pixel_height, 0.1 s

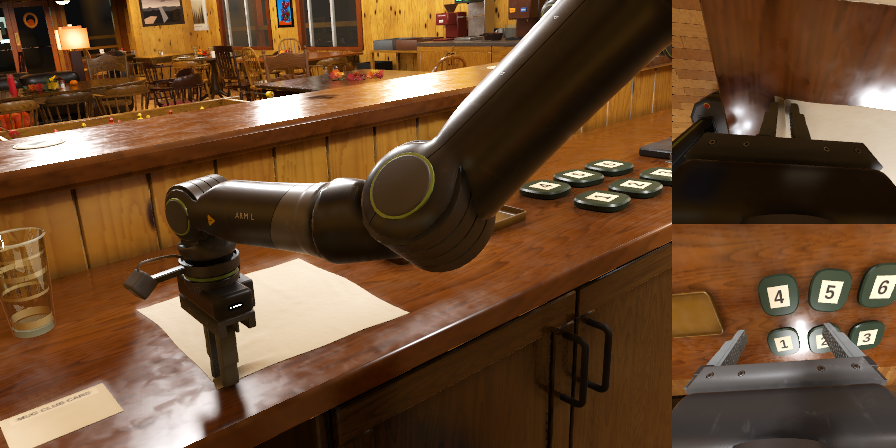R 459 248 1382, 0 100 0, 80 0 59, 110. L -167 409 697, -1 100 0, -58 0 81, 17. Camera 422, -2 31 95, 100 7 0

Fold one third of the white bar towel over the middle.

R558115174 L223370012500500501492
